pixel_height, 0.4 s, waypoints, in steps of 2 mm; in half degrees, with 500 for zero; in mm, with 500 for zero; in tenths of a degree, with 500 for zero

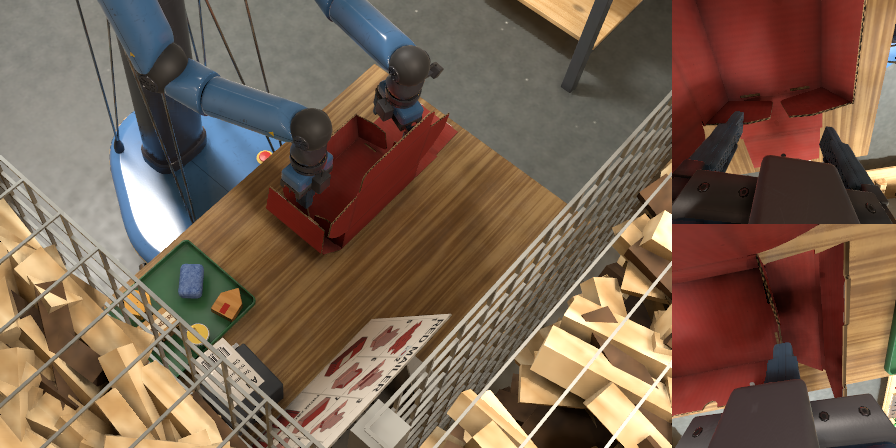R 1 1635 958, -4 100 -6, -66 -7 -74, 0. L 181 1633 1132, -4 100 7, -50 -8 86, 93. Base. Camera 2503, 3 87 48, 100 -4 0

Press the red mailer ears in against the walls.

R310206426500500500500 L391130432502486502489 B500500500
